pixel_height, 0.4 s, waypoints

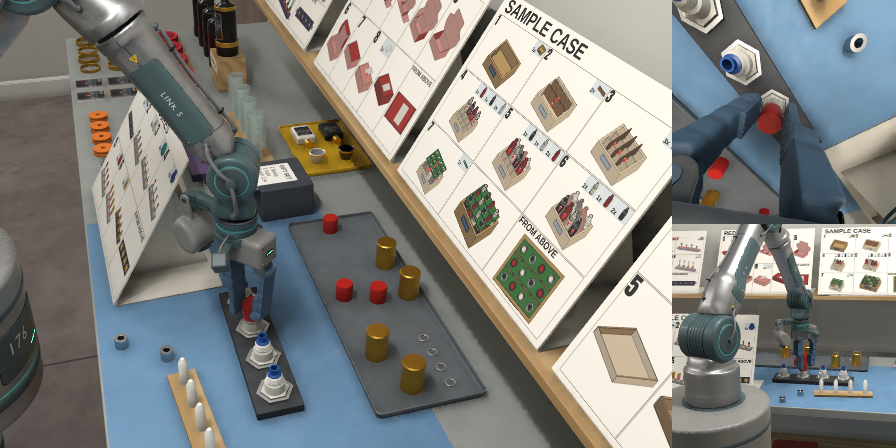R -137 813 1012, -1 100 -1, -85 0 52, 29. Base. Camera 881, 1 54 84, 100 -2 0

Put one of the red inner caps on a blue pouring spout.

R244300065500602500471 B500500500
